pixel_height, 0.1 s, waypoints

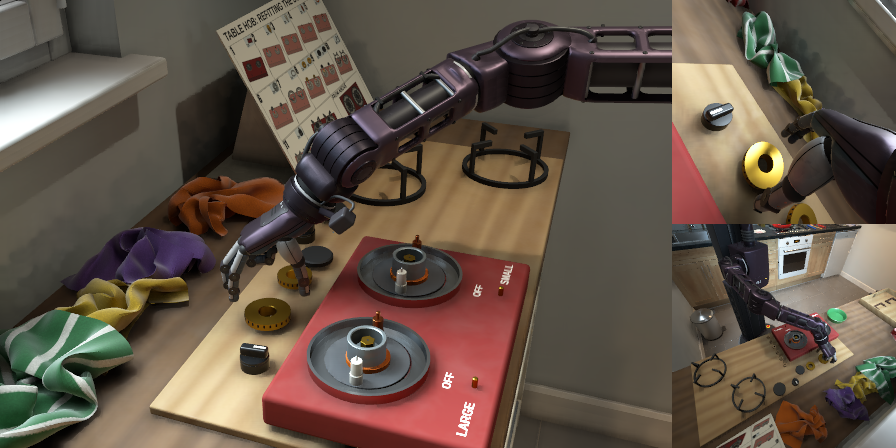R -82 529 778, 1 100 0, -100 1 -4, 73, tips 12 -4 104, 20 82 105, 6 82 106, -8 34 55, -18 32 50. Base. Camera 586, 0 49 87, 100 0 0

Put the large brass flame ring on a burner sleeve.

R266294050500499501499t500500500i500500500m500500500r500500500l500500500 B500500500
